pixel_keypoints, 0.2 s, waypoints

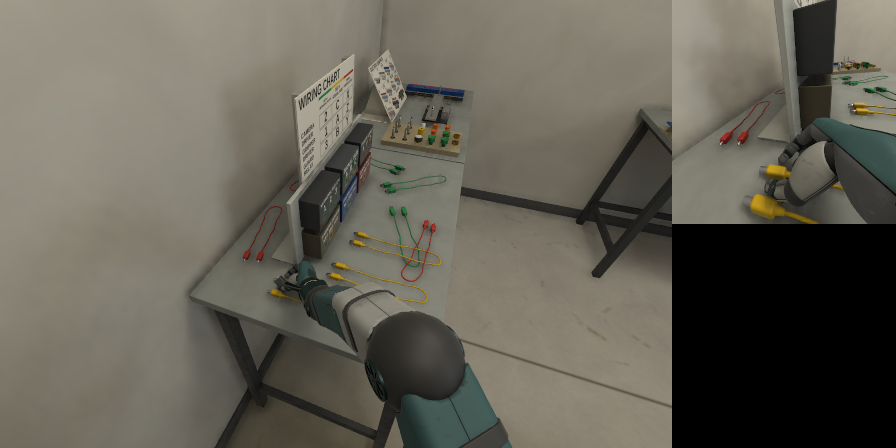R -142 157 870, -70 34 63, 34 -62 71, 16, tips 15 25 124, 15 68 126, 6 44 74. Base. Head 46 41. Camera 710, 0 -75 -66

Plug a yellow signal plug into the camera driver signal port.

R476569502445591502451577502t500500501i500500500m500500500 E500500
